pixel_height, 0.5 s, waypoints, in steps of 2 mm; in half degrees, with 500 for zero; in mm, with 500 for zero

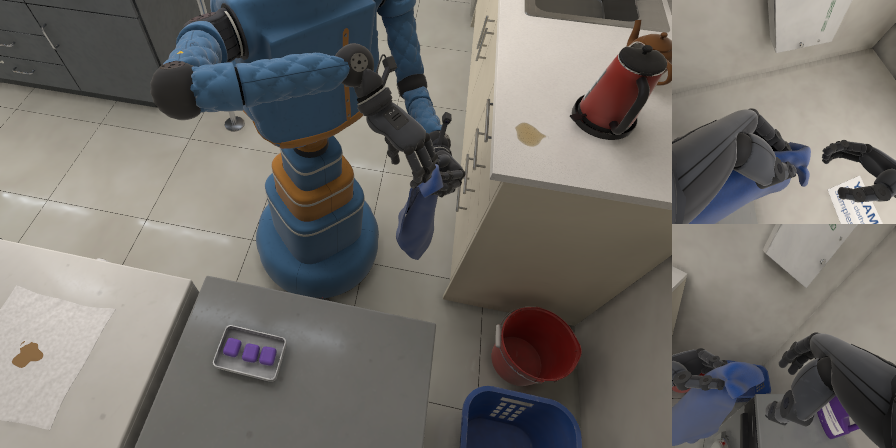R 141 675 556, 15 98 -14, 70 -20 -69, 55, tips 17 11 124, 27 83 125, 6 83 124, -16 83 122. L 210 769 601, -65 -46 -60, -67 -1 74, 4, tips 16 -32 124, 24 -53 126, 6 -53 126, -13 -48 121. Camera 1888, -1 85 53, 100 1 0

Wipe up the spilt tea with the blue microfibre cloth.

R375179595487467485534t500483500i502516500m500517500r499517499 L455159557500506487496t502477492i499514494m500508496r500500499
